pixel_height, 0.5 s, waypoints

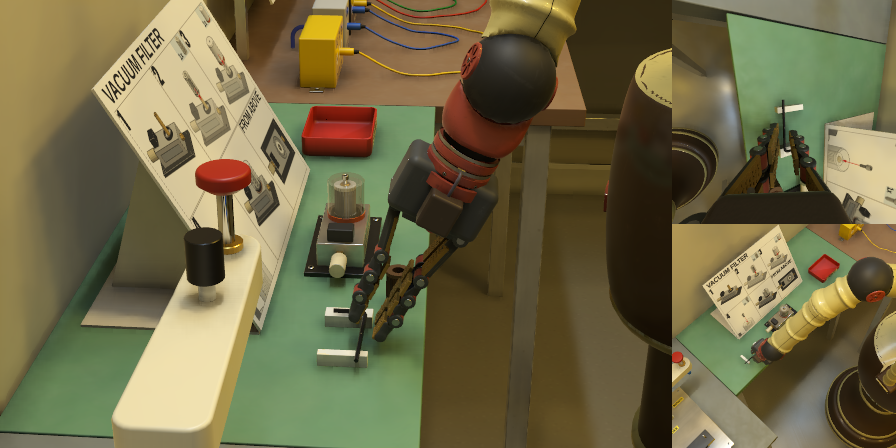R 32 575 972, -43 90 7, -90 -43 10, 16. Camera 616, 0 44 90, 100 1 0

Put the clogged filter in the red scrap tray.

R382290054497499480519
